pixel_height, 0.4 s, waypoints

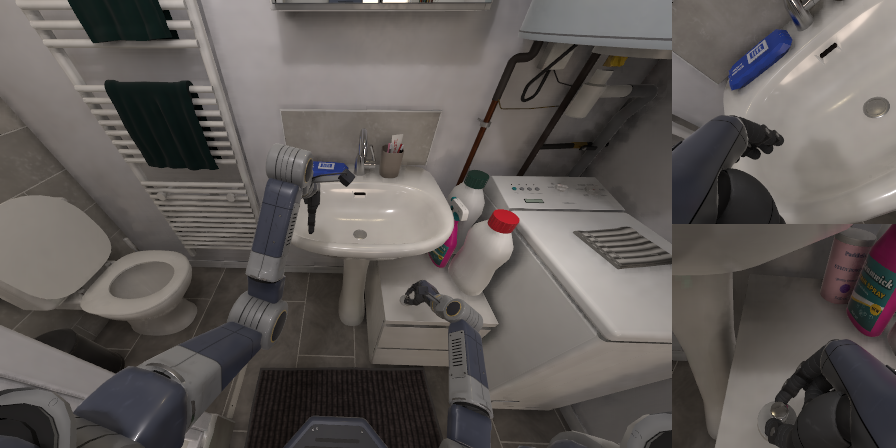R 254 730 407, -47 87 18, 36 0 93, 5, tips 15 33 124, 16 62 125, 7 45 64, -10 42 57, -21 41 52. L -62 400 472, 0 100 0, -3 0 -100, 96, tips 15 12 123, 21 -106 124, 4 -106 125, -13 -107 122, -28 -104 102. Camera 810, 0 68 74, 100 0 0

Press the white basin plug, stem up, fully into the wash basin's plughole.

R420280239500501500495t501507498i501494498m500500500r500500500l501499500 L313214410500500500500
